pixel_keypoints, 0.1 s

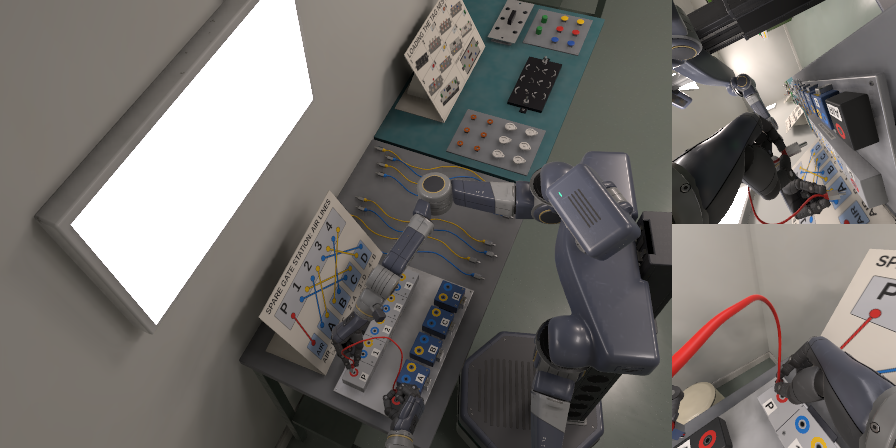R 40 362 1586, 16 93 33, -99 17 -1, 0, tips 13 36 125, 18 55 127, 6 45 63, -10 43 56, -22 42 51. L 144 405 1515, -43 -53 73, -85 50 -14, 0, tips 18 -35 107, 19 -55 107, 6 -45 62, -10 -43 56, -22 -41 51. Base. Camera 1633, -11 -55 -83

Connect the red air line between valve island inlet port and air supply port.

R507646502520704502509707502t503511497i500489497m500500501r500500500l501499501 L582796502552746502561737503t500493496i501506497m500500501r500500500l500500500 B500500500
